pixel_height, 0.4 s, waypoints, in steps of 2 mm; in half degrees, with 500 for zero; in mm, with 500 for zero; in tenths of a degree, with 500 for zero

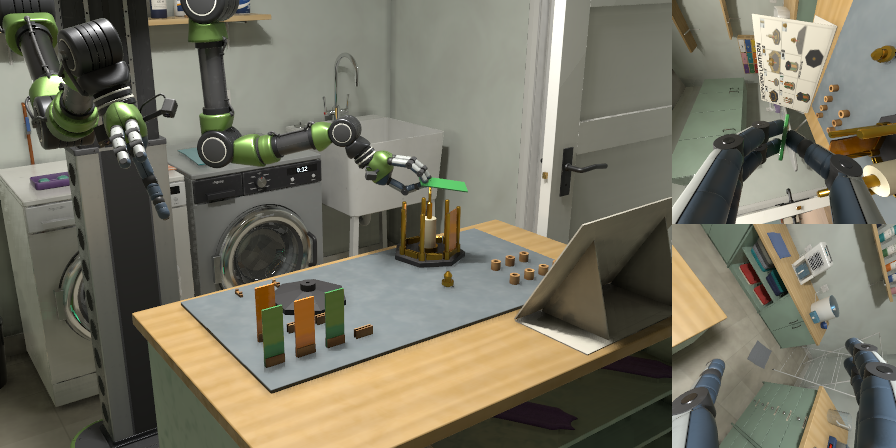R -277 279 1006, 40 59 -70, -6 -74 -67, 126, tips 0 -75 146, 12 74 147, -12 74 147. L 209 482 1735, 90 20 -40, -12 97 20, 0, tips 0 8 145, 12 -6 147, -12 -7 146. Base. Camera 1573, -1 32 95, 100 2 0

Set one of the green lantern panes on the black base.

R147184647500500500500i500500500m500500500 L423170547446436516500t500481490i500516492m500514493 B500500500
